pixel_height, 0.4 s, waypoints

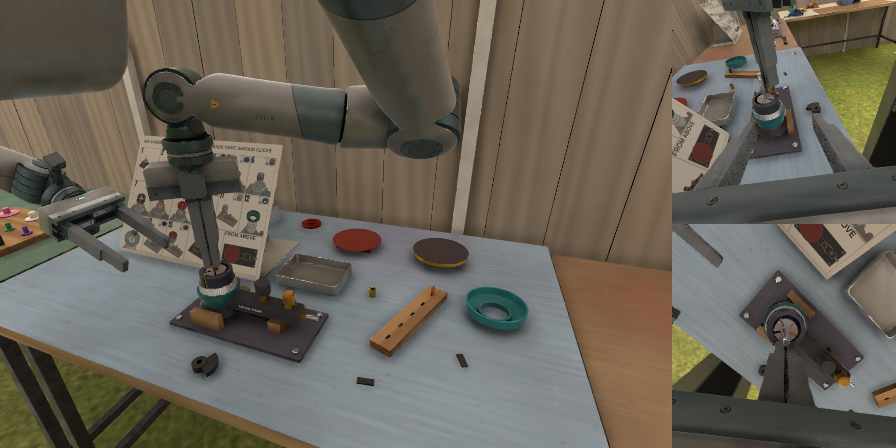R -216 298 517, 1 100 -1, 97 -1 24, 2. L -351 301 553, 84 40 -36, -39 -1 -92, 78. Base. Camera 431, -1 42 91, 100 2 0

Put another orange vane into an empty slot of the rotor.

R211257132501500501501 L142250130
